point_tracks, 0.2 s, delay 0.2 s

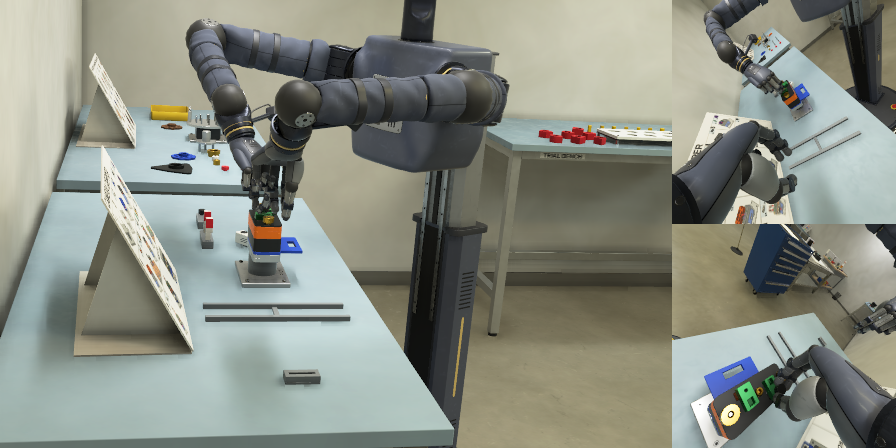R -155 -39 1909, -7 96 27, 65 25 -72, 8, tips 14 35 124, 24 57 125, 6 58 125, -10 41 57, -21 40 53. L -89 -26 1588, -8 96 27, 29 28 -91, 26, tips 14 -26 124, 24 -67 125, 6 -67 125, -10 -40 66, -22 -39 60. Base. Camera 1490, 8 -96 -27
0: (262.0, 145.9, 1.877)
1: (254.8, 202.2, 1.919)
2: (263.0, 205.5, 1.899)
3: (0.014, 0.035, 0.124)
4: (0.024, 0.057, 0.125)
5: (0.006, 0.058, 0.125)
6: (-0.010, 0.041, 0.057)
7: (-0.021, 0.040, 0.053)
10: (286.9, 137.9, 1.556)
11: (285.7, 211.4, 1.567)
12: (279.1, 204.3, 1.609)
13: (0.014, -0.026, 0.124)
14: (0.024, -0.067, 0.125)
15: (0.006, -0.067, 0.125)
16: (-0.010, -0.040, 0.066)
17: (-0.022, -0.039, 0.060)
base: (0.000, 0.000, 0.000)

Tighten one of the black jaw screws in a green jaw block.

0: (262.4, 145.9, 1.877)
1: (258.2, 202.6, 1.918)
2: (260.1, 205.1, 1.900)
3: (0.016, 0.049, 0.120)
4: (0.022, 0.050, 0.123)
5: (0.006, 0.051, 0.122)
6: (-0.010, 0.042, 0.056)
7: (-0.021, 0.041, 0.052)
10: (286.9, 137.7, 1.556)
11: (285.7, 211.2, 1.566)
12: (279.0, 204.1, 1.609)
17: (-0.021, -0.039, 0.060)
